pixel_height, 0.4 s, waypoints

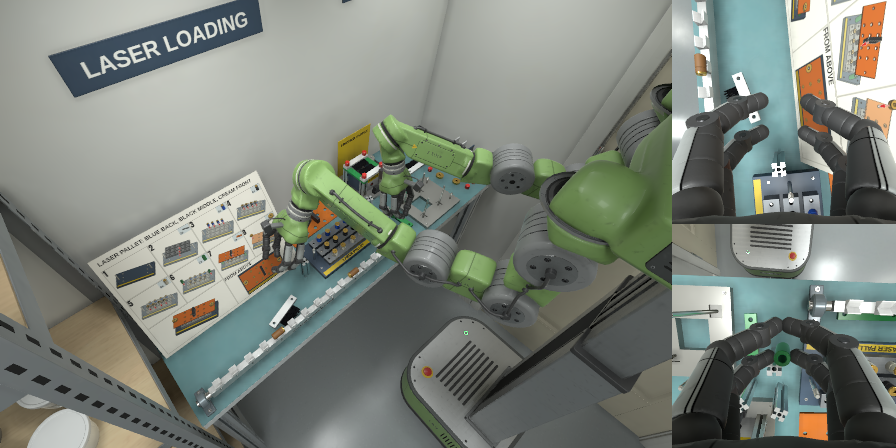R 187 786 676, 19 96 -18, -70 0 -72, 0, tips 19 -7 146, 18 5 146, -18 12 146, -18 -17 146. L -149 756 486, -41 86 -29, -58 0 81, 30, tips 18 23 146, 18 -23 146, -18 -23 146, -18 23 147. Base. Camera 874, 0 78 62, 100 0 0

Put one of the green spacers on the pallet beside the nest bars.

R374203109499553499500t500502499i500496498m500496498r500505498 L275259117500500500499t500499500i500501500m500500500r500500500 B500500500
